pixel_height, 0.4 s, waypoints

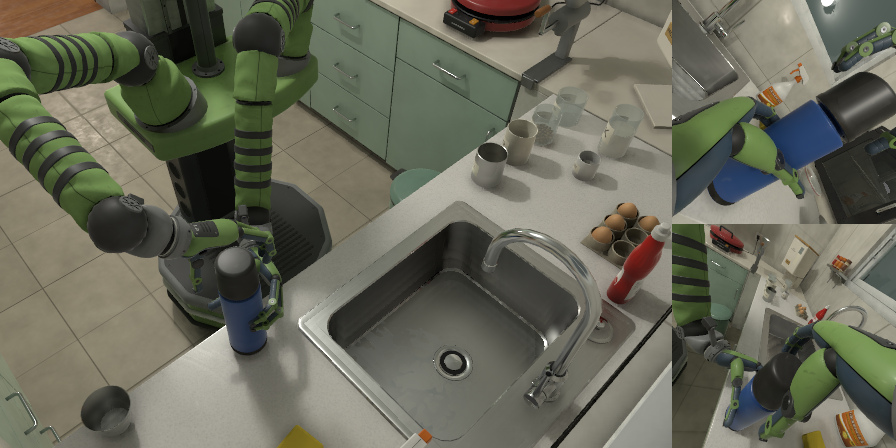R -177 805 587, 13 99 6, 88 -14 45, 110, tips 15 -21 143, 23 103 144, 6 104 144. L -187 931 582, -47 1 -88, -88 0 47, 75, tips 15 3 146, 23 -87 145, 6 -88 145. Camera 1046, 0 76 65, 100 -1 0

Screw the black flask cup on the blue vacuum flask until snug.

R230270240500466501501t501500500 L233311116500500500485t501474503i499527495m500514496
